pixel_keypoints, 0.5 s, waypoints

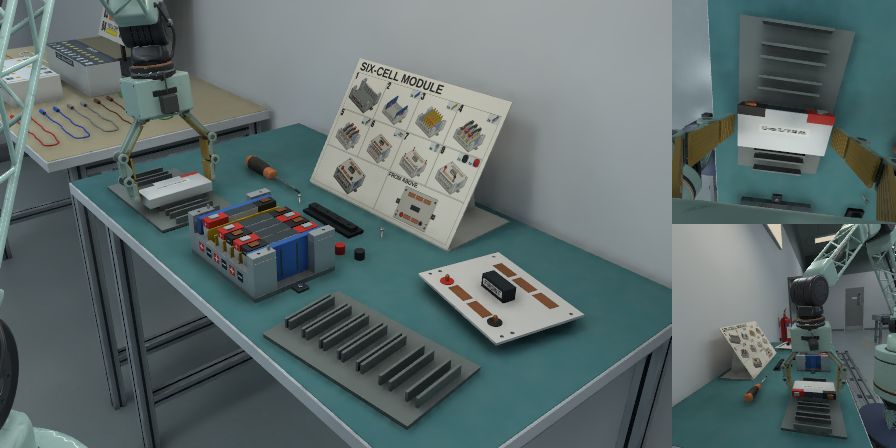R -348 -78 1508, 8 93 36, 78 -29 56, 164. Camera 668, 0 -89 -46

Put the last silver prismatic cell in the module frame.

R323360512297459501374426501
